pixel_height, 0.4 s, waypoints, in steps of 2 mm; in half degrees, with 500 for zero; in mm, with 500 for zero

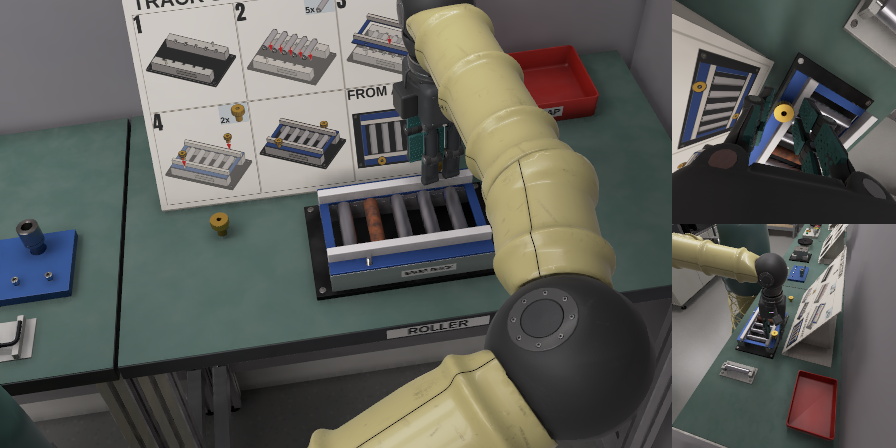R 74 768 797, 0 100 0, 33 0 -94, 35. Camera 1700, -5 74 67, 100 7 0

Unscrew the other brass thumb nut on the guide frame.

R432155466500557500500
